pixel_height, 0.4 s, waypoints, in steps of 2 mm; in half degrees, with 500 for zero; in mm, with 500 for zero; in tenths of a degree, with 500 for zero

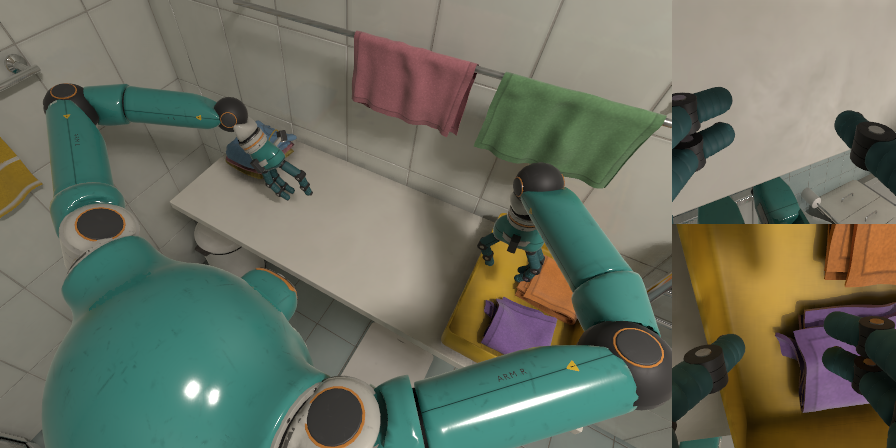R 340 698 418, 8 99 -7, 84 -10 -54, 46, tips 0 -32 146, 12 31 147, -12 31 147. L -112 691 634, 53 83 -19, 70 -55 -45, 59, tips 0 39 145, 12 -38 147, -12 -37 147. Base. Camera 1667, -2 79 61, 100 2 0

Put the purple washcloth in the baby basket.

R497259490510499505498t500501500i500499499m500499500 L296190488500500500501t500500500i500500500m500500500 B500500500
